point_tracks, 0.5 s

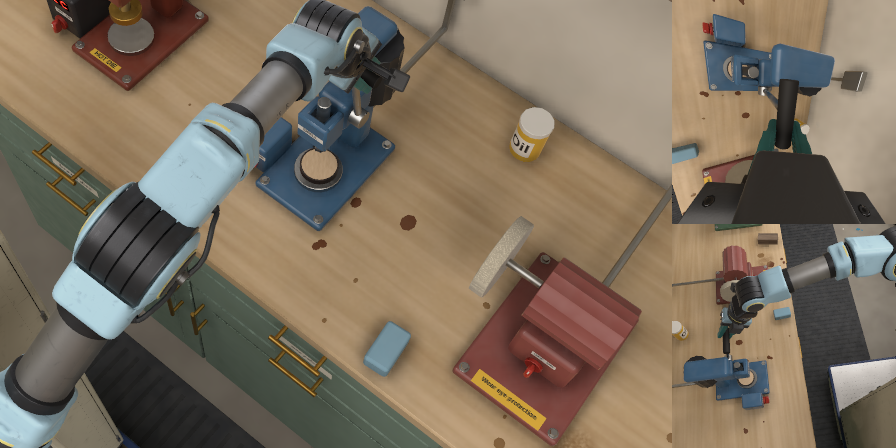R 50 -214 1319, 25 6 97, 57 -82 -9, 20. Camera 2298, 6 -46 -89
0: (349.7, 57.0, 1.203)
1: (361.1, 88.1, 1.321)
2: (376.7, 65.3, 1.317)

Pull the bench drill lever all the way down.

0: (336.4, 74.0, 1.201)
1: (358.4, 90.3, 1.317)
2: (366.0, 78.2, 1.313)
